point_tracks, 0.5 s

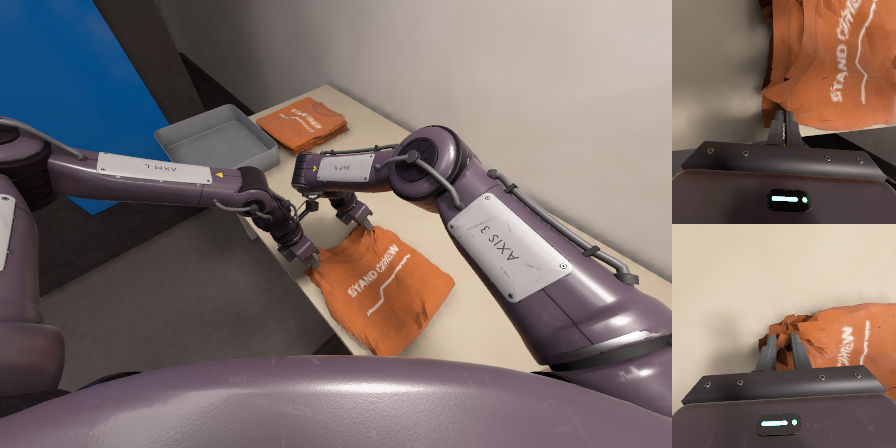R 89 0 738, 49 46 74, 61 43 -67, 20. L -59 107 650, 37 63 68, 60 40 -69, 2. Base. Head 0 55. Camera 651, 0 -57 -82
0: (346.1, 202.5, 0.649)
1: (359.7, 220.2, 0.751)
2: (368.7, 225.7, 0.724)
10: (291.1, 236.3, 0.568)
11: (315.4, 264.5, 0.643)
12: (311.0, 260.3, 0.658)
base: (0.000, 0.000, 0.000)
head: (0.000, 0.961)

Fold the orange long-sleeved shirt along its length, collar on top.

0: (348.6, 199.9, 0.639)
1: (360.7, 217.6, 0.743)
2: (370.0, 223.5, 0.717)
10: (291.1, 236.3, 0.568)
11: (315.4, 264.5, 0.643)
12: (311.0, 260.4, 0.658)
